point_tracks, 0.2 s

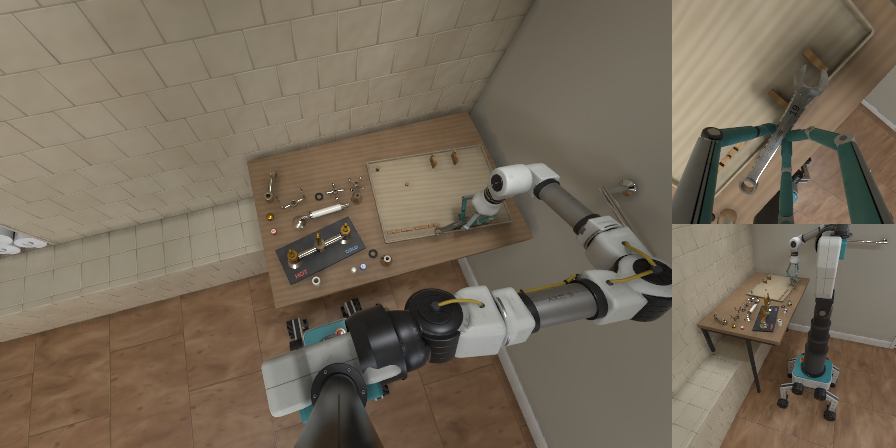R 456 -6 1098, -1 38 93, 38 86 -34, 10, tips 0 -19 199, 3 7 196, -4 7 196. Base. Camera 1866, -1 -36 -93
0: (479.7, 206.9, 0.987)
1: (462.4, 217.7, 1.104)
2: (466.9, 225.1, 1.093)
3: (0.000, -0.019, 0.199)
4: (0.003, 0.007, 0.196)
5: (-0.004, 0.007, 0.196)
base: (0.000, 0.000, 0.000)

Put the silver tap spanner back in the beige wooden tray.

0: (493.2, 202.4, 1.012)
1: (475.8, 211.3, 1.131)
2: (479.7, 221.7, 1.117)
3: (0.000, 0.010, 0.188)
4: (-0.016, -0.010, 0.184)
5: (0.017, -0.012, 0.183)
